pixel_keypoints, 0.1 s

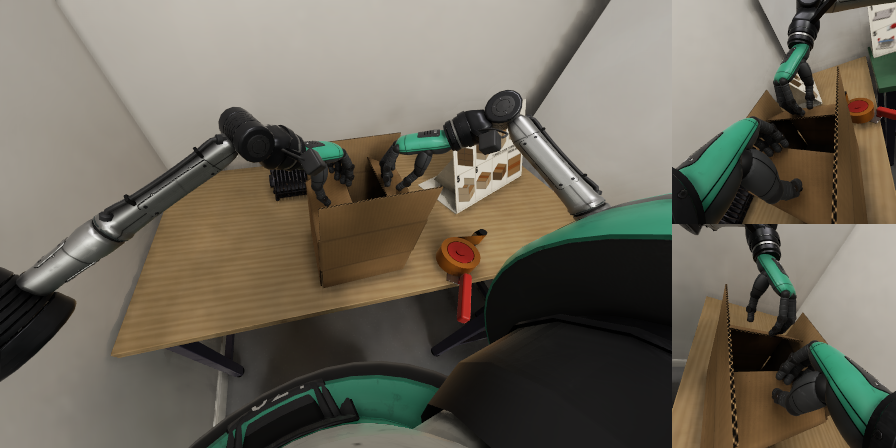R 133 -94 518, -26 67 69, -91 -42 6, 13, tips 16 33 124, 21 60 125, 4 61 125, -13 61 121, -28 63 109. L 3 -74 485, 23 58 78, -64 70 -32, 51, tips 17 -11 124, 21 -77 126, 4 -77 126, -12 -76 121, -27 -79 110. Base. Camera 1409, 1 -64 -76

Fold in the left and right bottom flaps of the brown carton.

R587330447567419456550409458t499500500i499501501m500500500r500500500l500500500 L495359466490459463523418480t498512501i500482500m500483500r500482500l500487498 B500500500
